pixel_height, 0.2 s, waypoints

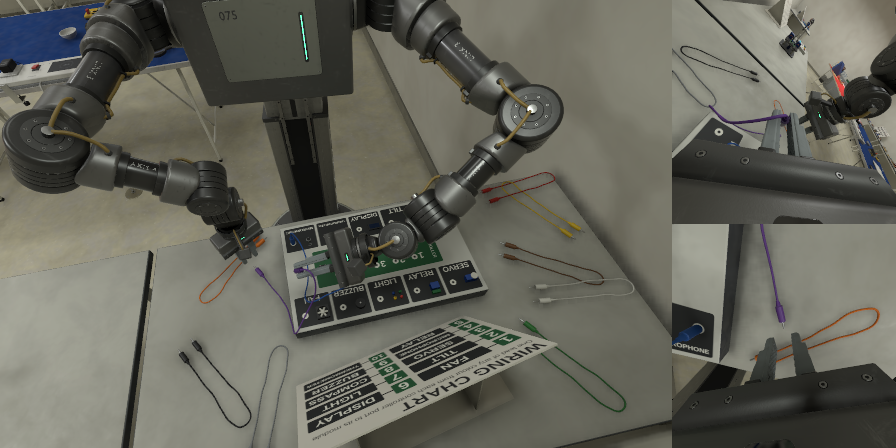R -276 767 444, 0 100 0, -74 0 -68, 22. L -113 643 334, -95 31 -11, -26 -53 81, 11. Base. Camera 831, -5 82 57, 100 6 0

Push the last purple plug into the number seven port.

R249257052501501500500 L301268189500500500489 B500500500
